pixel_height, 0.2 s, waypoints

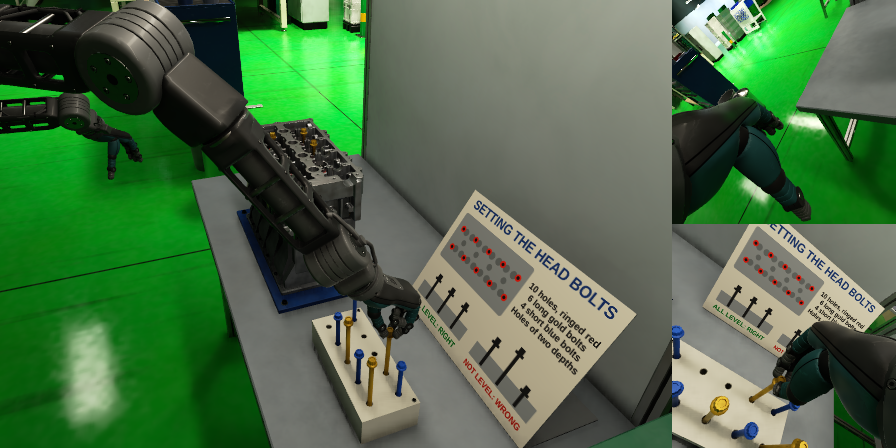R 94 610 623, 0 100 0, 93 0 37, 4, tips 15 37 124, 24 57 125, 6 56 125, -10 43 56. L -593 619 1273, 0 100 0, -31 0 -95, 96, tips 15 12 123, 21 -106 124, 4 -106 125, -13 -107 122. Camera 782, 0 54 84, 100 0 0

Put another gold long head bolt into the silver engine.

R388328172500500500496t501514495i499494498m500492496r500500500 L124165163500500500500
